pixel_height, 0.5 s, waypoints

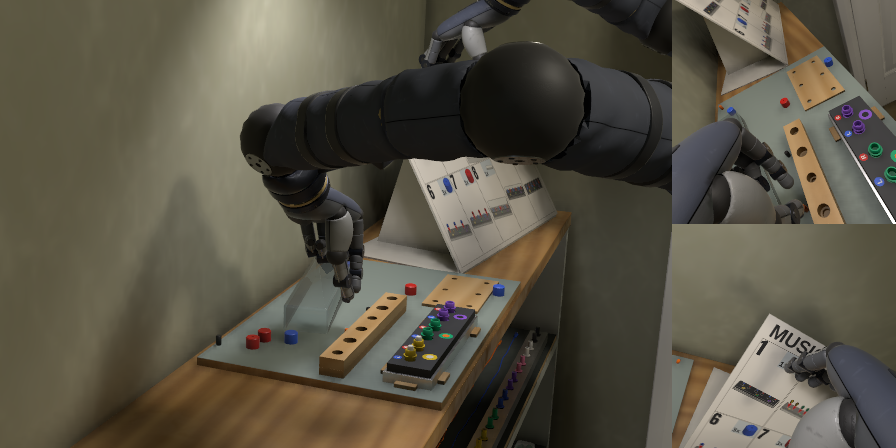R 175 187 1406, 0 100 0, -74 0 68, 96, tips 15 -12 123, 21 106 124, 4 106 125, -13 107 122, -28 104 102. L 26 369 1077, 19 98 -2, -30 4 -95, 4, tips 15 -33 124, 16 -60 126, 6 -44 74, -10 -40 66, -21 -39 59. Camera 446, 1 27 96, 100 -3 0

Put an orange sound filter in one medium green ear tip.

R454091259500500500500 L344324026501505497501t500500500i499500500m500501500r500500500l500500500
